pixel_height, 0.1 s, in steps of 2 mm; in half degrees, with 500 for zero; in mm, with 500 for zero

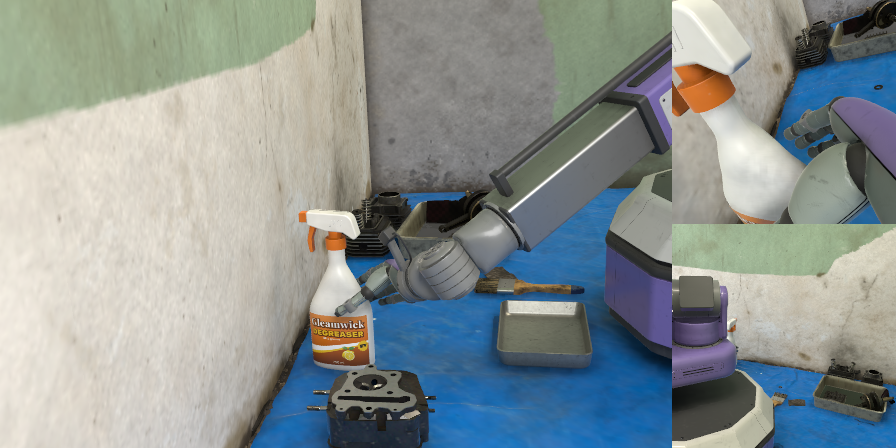R -5 465 1179, -81 53 24, 28 0 96, 91, tips 15 -4 123, 21 101 120, 4 103 123, -13 101 119, -28 99 100. Camera 591, -2 28 96, 100 7 0

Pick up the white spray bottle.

R342301058500500500496t500501499i500499501m500495500r500498500l500499501
